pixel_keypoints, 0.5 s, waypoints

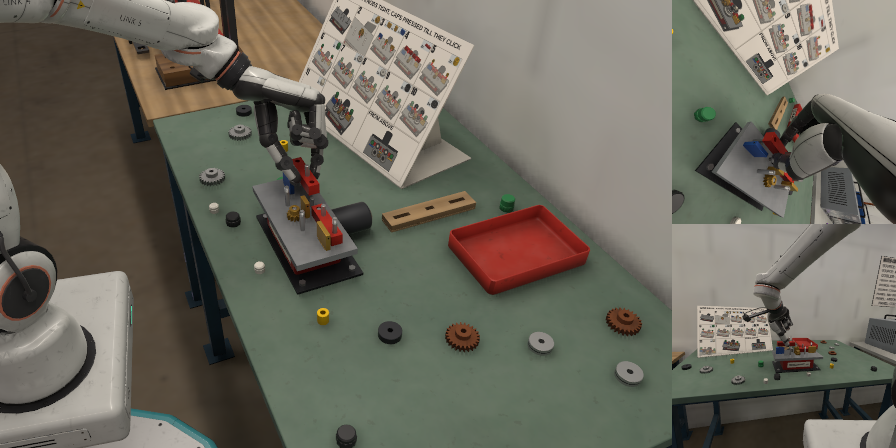R -54 -93 1108, 23 95 20, 91 -29 30, 5, tips 23 47 176, 23 82 178, 9 64 89, -14 61 80, -31 59 72. Base. Camera 755, 0 -77 -64

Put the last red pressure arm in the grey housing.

R451320502464423503474419502t504523493i503479492m500500500r499500500l501500500 B500500500
